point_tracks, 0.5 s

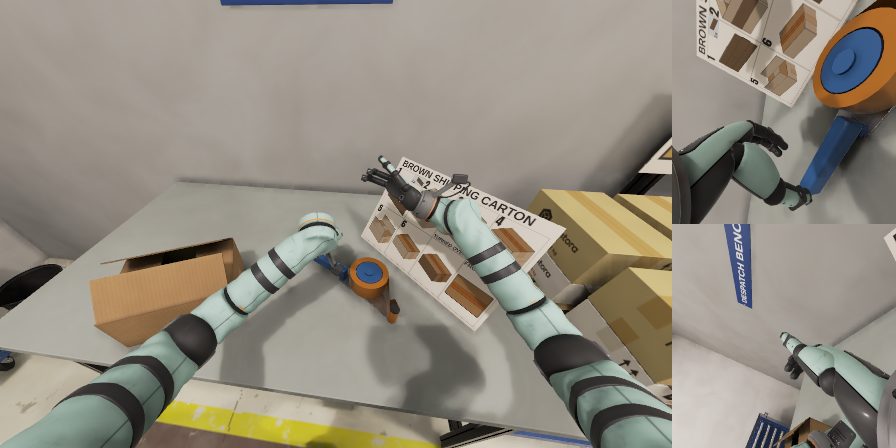R 72 -93 471, -89 -12 -43, -32 -50 80, 0, tips 54 81 67, 19 68 88, 4 71 93. L -31 70 646, -34 52 78, -59 53 -61, 55, tips 13 -6 105, 18 -73 105, 3 -73 105. Base. Head 0 33. Camera 566, 0 -76 -66
0: (411.8, 189.1, 0.523)
1: (371.4, 180.3, 0.463)
2: (367.2, 177.1, 0.479)
3: (0.054, 0.081, 0.067)
4: (0.019, 0.068, 0.088)
5: (0.004, 0.071, 0.093)
10: (338.9, 226.0, 0.553)
11: (315.9, 255.3, 0.623)
12: (331.8, 239.9, 0.669)
13: (0.013, -0.006, 0.105)
14: (0.018, -0.073, 0.105)
15: (0.003, -0.073, 0.105)
base: (0.000, 0.000, 0.000)
head: (0.001, 0.574)

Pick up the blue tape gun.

0: (411.9, 189.0, 0.523)
1: (371.4, 180.3, 0.463)
2: (367.2, 177.1, 0.479)
3: (0.053, 0.081, 0.067)
4: (0.020, 0.068, 0.088)
10: (329.3, 239.0, 0.607)
11: (309.0, 264.9, 0.677)
12: (324.0, 249.9, 0.723)
head: (0.002, 0.574)
